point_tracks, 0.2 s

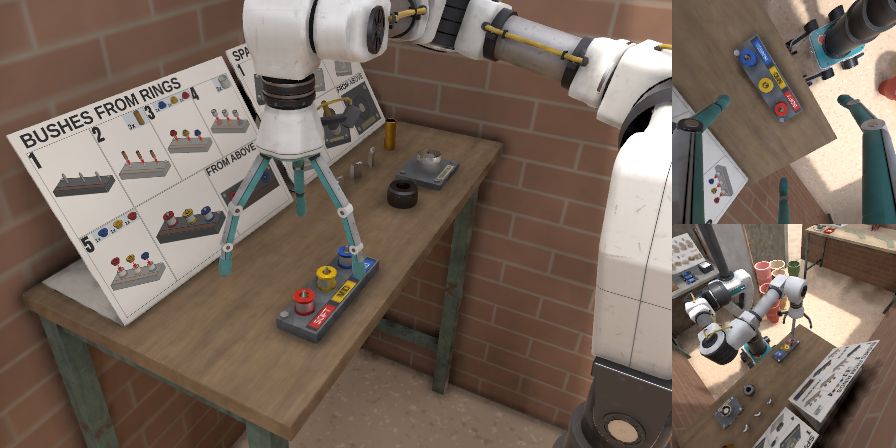R -54 31 758, 0 84 54, -3 54 -84, 175, tips 0 -96 199, 84 48 200, -84 48 200. Base. Camera 573, 0 -84 -54
0: (291.1, 165.3, 0.694)
1: (300.2, 208.7, 0.840)
2: (287.1, 293.5, 0.676)
3: (0.000, -0.096, 0.199)
4: (0.084, 0.048, 0.200)
5: (-0.084, 0.048, 0.200)
base: (0.000, 0.000, 0.000)

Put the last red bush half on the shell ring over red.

0: (284.0, 150.1, 0.673)
1: (294.6, 197.5, 0.819)
2: (279.7, 282.1, 0.655)
5: (-0.083, 0.047, 0.200)
